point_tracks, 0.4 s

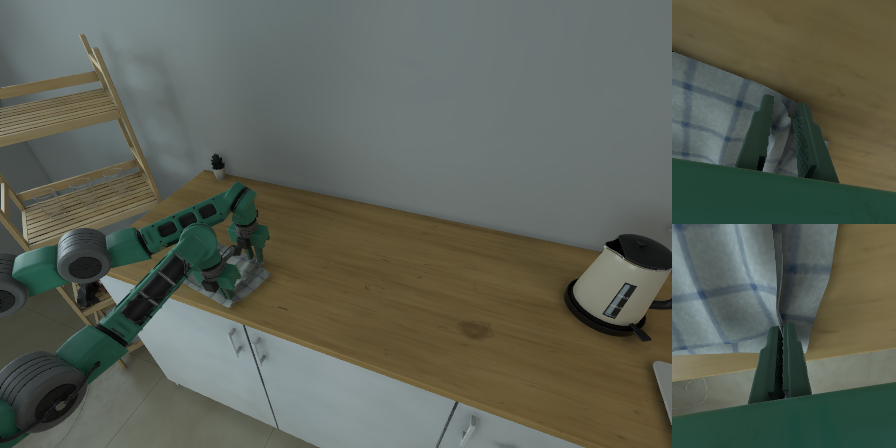R -305 212 991, 10 70 71, 95 14 -27, 3. L -256 114 1103, 4 75 66, 95 18 -25, 23. Base. Camera 1655, -3 -77 -63
0: (215.0, 271.4, 0.906)
1: (225.8, 295.7, 0.994)
2: (232.7, 297.3, 0.988)
10: (247.6, 231.1, 1.023)
11: (261.3, 259.9, 1.098)
12: (249.2, 257.2, 1.108)
base: (0.000, 0.000, 0.000)

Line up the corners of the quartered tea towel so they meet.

0: (214.4, 269.1, 0.901)
1: (225.9, 293.8, 0.989)
2: (231.9, 295.1, 0.983)
10: (247.3, 225.3, 1.008)
11: (264.1, 255.6, 1.079)
12: (246.0, 251.5, 1.095)
